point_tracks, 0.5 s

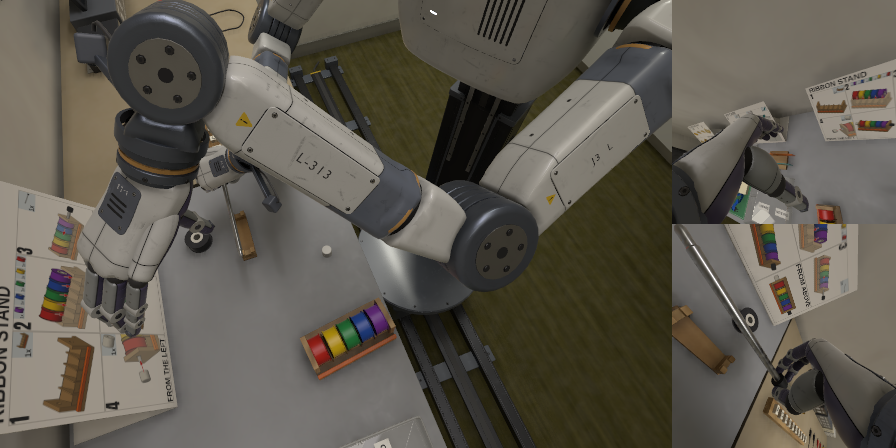R -248 -99 860, -16 -5 99, -94 31 -13, 14, tips 16 32 124, 25 61 125, 4 60 124, -9 40 58, -19 35 60. L -183 42 413, 4 47 88, 65 -68 34, 96, tips 15 12 123, 21 -106 124, 4 -106 125, -13 -107 122, -28 -104 102. Base. Camera 814, -4 -47 -88
0: (213.3, 173.8, 0.742)
1: (228.9, 175.6, 0.863)
2: (213.8, 180.2, 0.858)
3: (0.016, 0.032, 0.124)
4: (0.025, 0.061, 0.125)
5: (0.004, 0.060, 0.124)
6: (-0.009, 0.040, 0.058)
7: (-0.019, 0.035, 0.060)
10: (95.1, 204.7, 0.307)
11: (202.8, 225.5, 0.433)
12: (114.5, 305.1, 0.393)
13: (0.015, 0.012, 0.123)
14: (0.021, -0.106, 0.124)
15: (0.004, -0.106, 0.125)
16: (-0.013, -0.107, 0.122)
17: (-0.028, -0.104, 0.102)
base: (0.000, 0.000, 0.000)

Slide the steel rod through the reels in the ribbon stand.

0: (208.3, 164.4, 0.716)
1: (222.1, 168.4, 0.835)
2: (212.9, 171.1, 0.833)
3: (0.019, 0.069, 0.106)
4: (0.021, 0.041, 0.117)
5: (0.005, 0.043, 0.116)
6: (-0.010, 0.041, 0.058)
7: (-0.018, 0.035, 0.060)
10: (95.2, 205.1, 0.307)
11: (202.9, 225.8, 0.432)
12: (114.5, 305.5, 0.393)
